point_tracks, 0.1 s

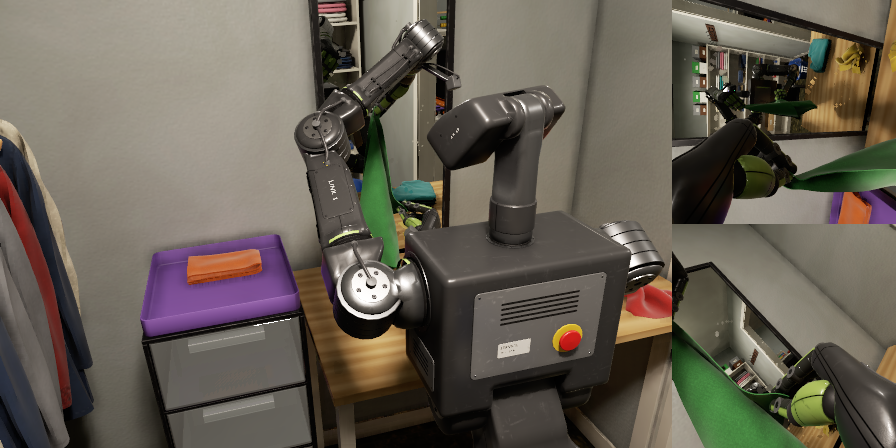R 166 -38 1243, -50 -43 75, 81 -54 23, 0, tips 15 38 126, 22 53 126, 5 52 127, -13 47 121, -28 49 110. L 100 -263 1193, -56 67 49, -26 42 -87, 0, tips 12 -47 124, 21 -52 126, 1 -50 127, -12 -47 122, -28 -49 110. Base. Camera 1580, -6 -92 -40
0: (435.5, 229.3, 1.153)
1: (400.3, 209.8, 1.241)
2: (406.7, 205.3, 1.246)
3: (0.015, 0.038, 0.126)
4: (0.022, 0.053, 0.126)
5: (0.005, 0.052, 0.127)
6: (-0.013, 0.047, 0.121)
7: (-0.028, 0.049, 0.110)
10: (410.4, 68.1, 1.134)
11: (376.9, 111.1, 1.184)
12: (378.5, 109.2, 1.202)
13: (0.012, -0.047, 0.124)
14: (0.021, -0.052, 0.126)
15: (0.001, -0.050, 0.127)
16: (-0.012, -0.047, 0.122)
17: (-0.028, -0.049, 0.110)
base: (0.000, 0.000, 0.000)

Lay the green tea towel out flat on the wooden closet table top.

0: (445.5, 220.6, 1.150)
1: (407.9, 206.5, 1.240)
2: (413.6, 201.2, 1.244)
3: (0.017, 0.062, 0.117)
4: (0.020, 0.041, 0.122)
5: (0.005, 0.045, 0.123)
10: (402.7, 69.4, 1.130)
11: (372.5, 114.0, 1.186)
12: (374.3, 111.5, 1.203)
13: (0.020, -0.080, 0.106)
14: (0.019, -0.030, 0.116)
15: (0.005, -0.039, 0.119)
